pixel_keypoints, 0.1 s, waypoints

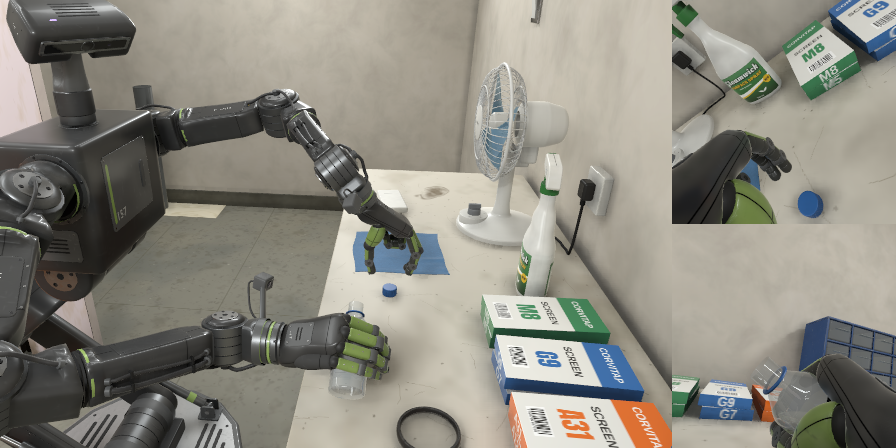R 61 185 731, 84 43 33, 52 -48 -71, 2, tips 16 40 120, 20 56 122, 4 57 122, -12 61 122, -28 65 109. L 105 83 976, -1 91 41, -100 2 -6, 55, tips 15 -12 125, 24 -82 125, 6 -81 126, -10 -40 66, -21 -39 59. Camera 540, 1 -91 -42

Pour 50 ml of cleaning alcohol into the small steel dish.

R469642514535704496542696503t501518492i500492497m500500500r500500500l500498500 L556477500535564500571562500t500500499i500500500m500500500r501500500l500501500
